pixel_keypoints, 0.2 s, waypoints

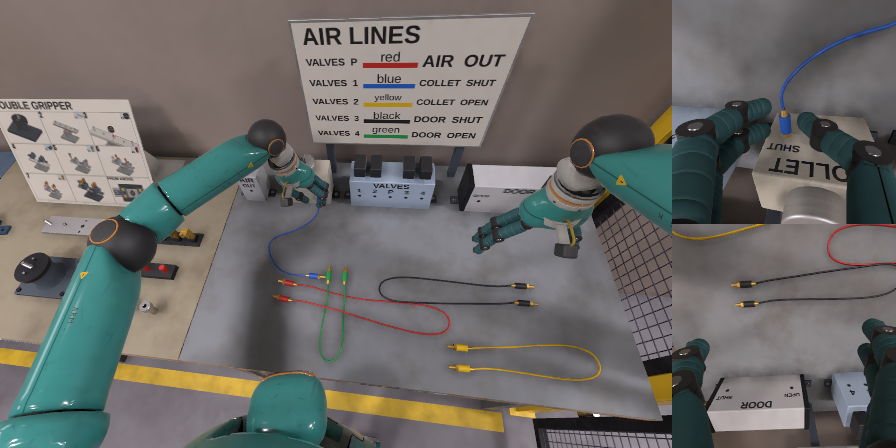R 327 37 558, 8 52 85, -99 -6 14, 126, tips 0 -75 146, 12 74 147, -12 74 147. L -60 -62 802, 30 42 86, -94 -5 35, 22, tips 0 20 145, 12 -19 147, -12 -19 146. Base. Camera 732, -8 -53 -85

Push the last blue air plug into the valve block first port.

R719471500 L454428484468467485480471485t500500500i500500500m500500500
